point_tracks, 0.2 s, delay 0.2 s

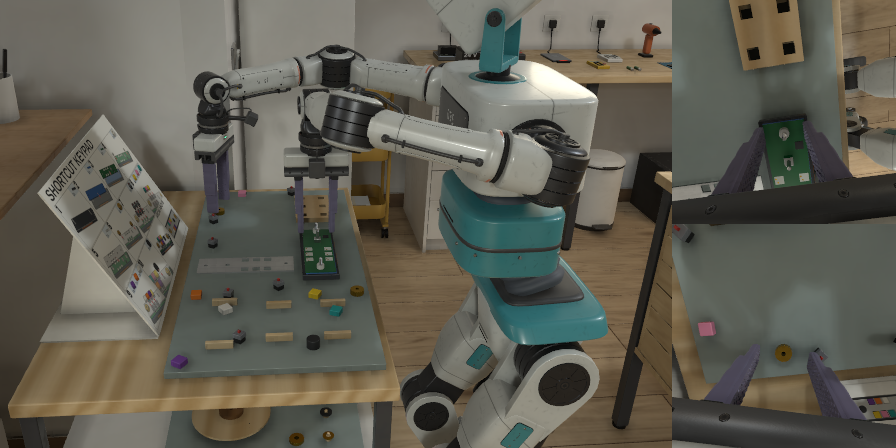R -267 -53 1553, -1 90 43, -18 42 -89, 66. L -42 3 1434, -1 91 42, 100 -2 7, 53. Base. Camera 653, 1 -91 -42
0: (214.3, 149.4, 1.502)
1: (223.7, 192.5, 1.592)
2: (211.1, 207.1, 1.515)
10: (315.1, 170.8, 1.383)
11: (332.5, 224.2, 1.436)
12: (297.7, 224.9, 1.431)
base: (0.000, 0.000, 0.000)

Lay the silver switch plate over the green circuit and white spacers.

10: (313.6, 156.1, 1.366)
11: (334.9, 210.2, 1.421)
12: (292.3, 211.7, 1.412)
